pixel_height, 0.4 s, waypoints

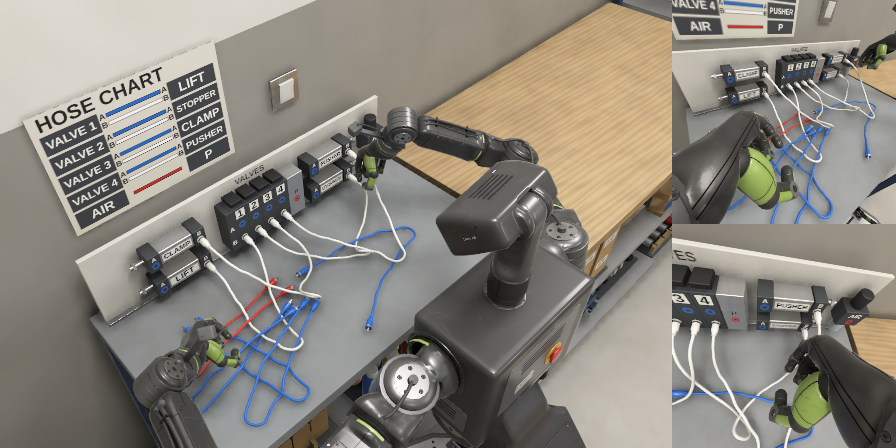R 27 980 1134, -23 92 -32, -29 25 92, 14, tips 17 27 107, 17 68 108, 6 44 74, -10 40 66, -21 38 59. L -229 966 663, 59 74 31, 46 1 -89, 14, tips 17 -26 107, 17 -68 108, 7 -44 74, -10 -41 66, -21 -39 60. Base. Camera 1147, -3 70 72, 100 4 0

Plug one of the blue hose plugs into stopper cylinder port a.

R395198122520434502500t500499500i500500500m500500500r500500500l501500500 L234345182500500500501i500500500m500500500l500500500 B500500500
